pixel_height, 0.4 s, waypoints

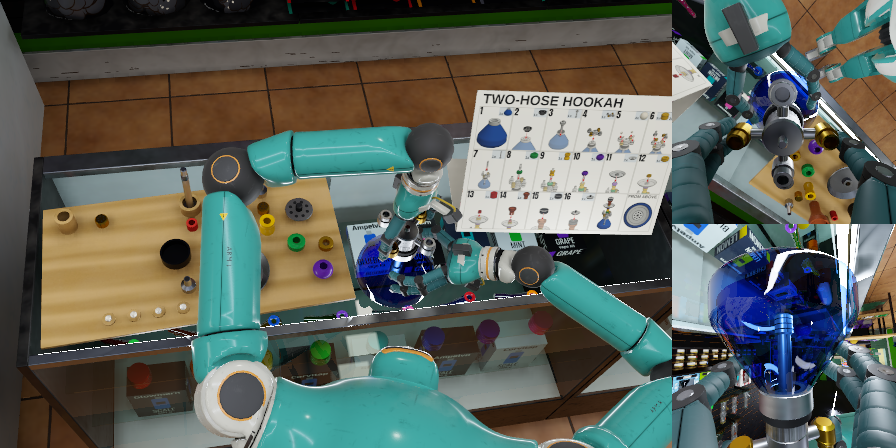R 210 1104 634, -86 42 28, -31 2 -95, 92, tips 0 -53 146, 12 63 147, -12 49 147. L 196 1016 637, 0 100 0, -64 0 -77, 105, tips 0 62 146, 12 -60 147, -12 -60 147. Base. Camera 1190, 6 84 54, 100 -7 0

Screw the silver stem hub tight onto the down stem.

R404258078499499499486t500519500i500486502m500486500 L405230174500537500476t500488501i500512501m500513501 B499500500
